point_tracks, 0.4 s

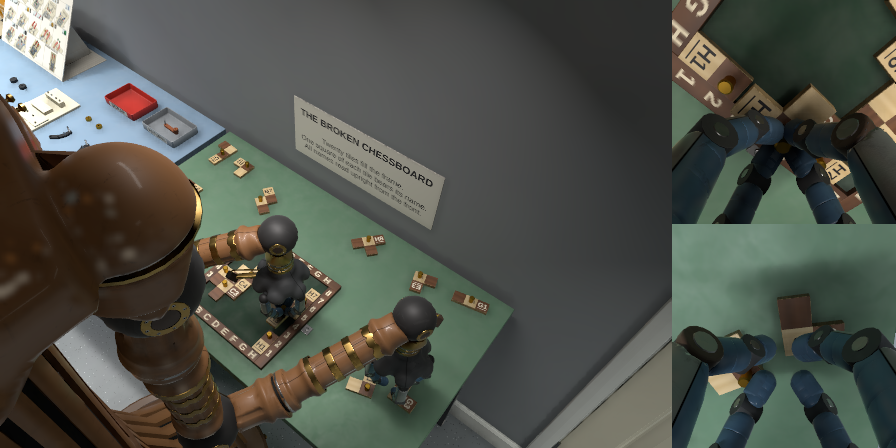R 133 353 1195, -4 64 77, -1 77 -64, 25, tips 0 -23 179, 23 0 179, 0 22 179, -23 0 179. L -129 203 1300, -4 64 77, -77 -51 38, 7, tips 0 13 178, 14 1 179, 0 -14 179, -13 0 178. Base. Camera 1202, 3 -64 -77
0: (401.4, 355.9, 1.103)
1: (393.5, 370.0, 1.210)
2: (394.7, 389.2, 1.181)
3: (0.000, -0.023, 0.179)
4: (0.023, 0.000, 0.179)
5: (0.000, 0.022, 0.179)
6: (-0.023, 0.000, 0.179)
10: (280.4, 278.4, 1.208)
11: (278.5, 302.5, 1.305)
12: (286.6, 308.7, 1.295)
13: (0.000, 0.013, 0.178)
14: (0.014, 0.001, 0.179)
15: (0.000, -0.014, 0.179)
16: (-0.013, 0.000, 0.178)
base: (0.000, 0.000, 0.000)

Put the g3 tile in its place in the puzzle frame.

0: (405.7, 362.8, 1.101)
1: (398.0, 376.5, 1.207)
2: (398.5, 395.9, 1.178)
3: (0.000, -0.022, 0.178)
4: (0.022, 0.000, 0.178)
5: (0.000, 0.022, 0.178)
10: (283.4, 281.7, 1.210)
11: (282.5, 306.5, 1.306)
12: (288.5, 311.2, 1.299)
13: (0.000, 0.001, 0.171)
14: (-0.004, -0.001, 0.168)
15: (0.002, 0.003, 0.169)
16: (0.004, 0.000, 0.168)
